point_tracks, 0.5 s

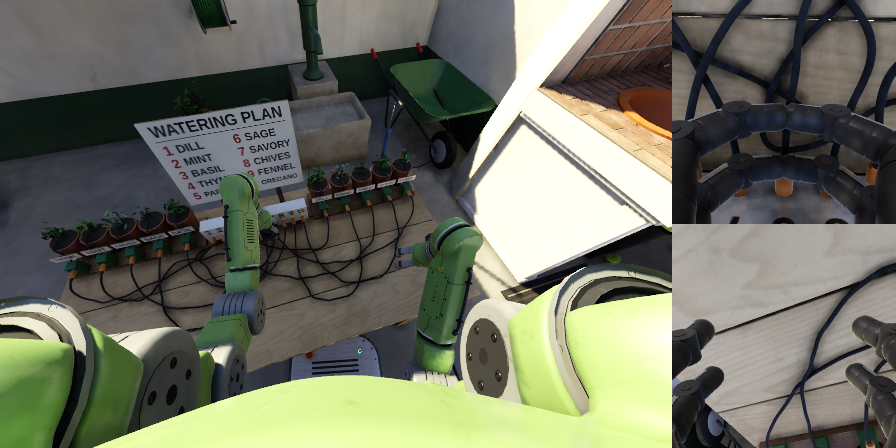R 251 119 699, 1 34 94, -100 -6 3, 90, tips 19 -53 147, 18 53 147, -18 53 147, -18 -53 147. L -249 49 795, 1 56 83, -96 24 -14, 0, tips 19 6 130, 18 -4 130, -18 -5 130, -18 5 130. Base. Camera 758, 0 -53 -85
0: (430.3, 253.0, 0.587)
1: (433.3, 262.3, 0.698)
2: (397.7, 260.0, 0.701)
3: (0.019, -0.053, 0.147)
4: (0.018, 0.053, 0.147)
5: (-0.018, 0.053, 0.147)
6: (-0.018, -0.053, 0.147)
10: (254.3, 217.3, 0.696)
11: (262.1, 237.5, 0.794)
12: (267.7, 236.1, 0.797)
13: (0.019, 0.006, 0.130)
14: (0.018, -0.004, 0.130)
15: (-0.018, -0.005, 0.130)
16: (-0.018, 0.005, 0.130)
base: (0.000, 0.000, 0.000)

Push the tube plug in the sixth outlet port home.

0: (430.3, 253.0, 0.587)
1: (433.2, 262.2, 0.698)
2: (397.7, 260.0, 0.702)
10: (254.8, 219.1, 0.700)
11: (262.5, 238.9, 0.799)
12: (268.1, 237.5, 0.801)
13: (0.019, -0.006, 0.121)
14: (0.018, 0.015, 0.116)
15: (-0.018, 0.014, 0.116)
16: (-0.018, -0.014, 0.116)
